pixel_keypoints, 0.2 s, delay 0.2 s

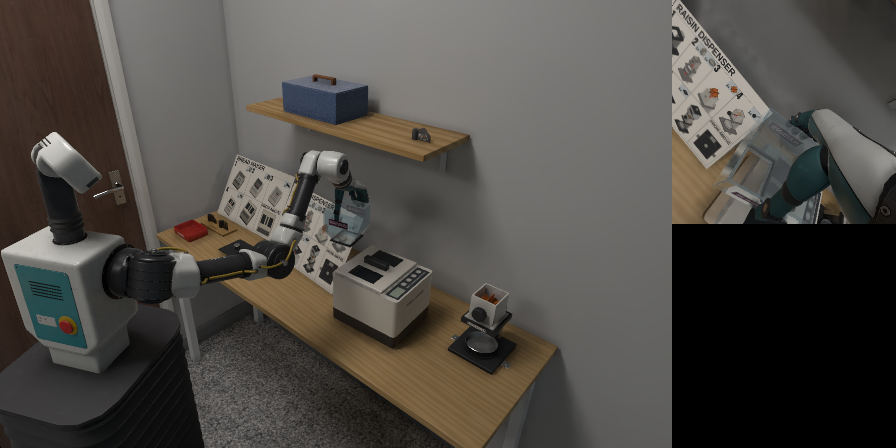R 35 -45 1495, 2 87 49, 50 -44 75, 96, tips 16 -18 120, 21 110 122, 4 105 125, -13 105 122, -28 103 103. Base. Camera 1804, 0 -88 -48

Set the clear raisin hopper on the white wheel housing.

R510426499502488502518468497t496519504i500477505m501491501r501491502l500498502 B501421467
